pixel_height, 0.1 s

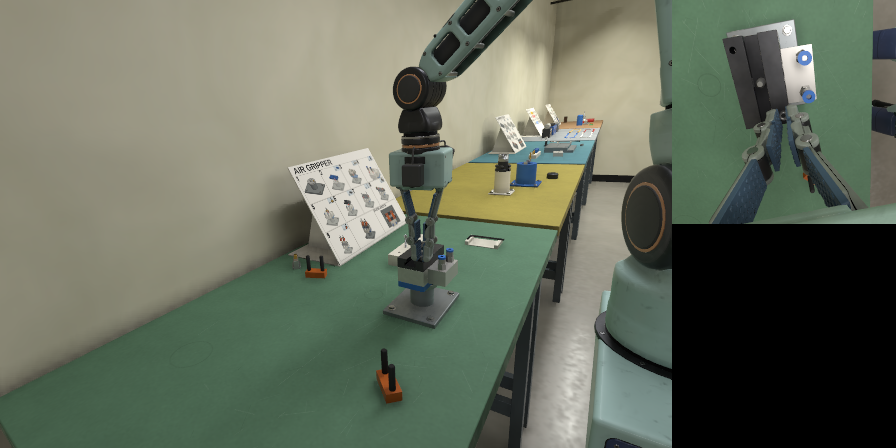R 139 256 626, 0 100 0, 86 0 -52, 8. Base. Camera 400, -2 30 95, 100 8 0

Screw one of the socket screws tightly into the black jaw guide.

R421248144500556500492 B500500500
